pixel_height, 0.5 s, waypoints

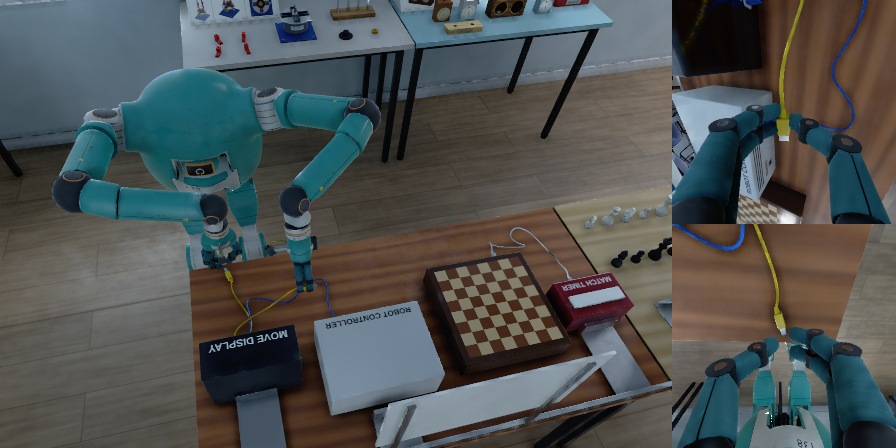R -283 1095 738, -6 100 5, -95 -4 -32, 11, tips 0 -14 145, 12 13 146, -12 13 146. L -56 1034 629, 8 93 -37, -16 38 91, 7, tips 0 13 145, 12 -11 145, -12 -13 146. Base. Camera 1178, 2 78 62, 100 -2 0

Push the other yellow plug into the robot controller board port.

R225275031502475498501t500500500i500501500m500501500 L303284144500500500493t500482492i500513494m500515494 B500500500
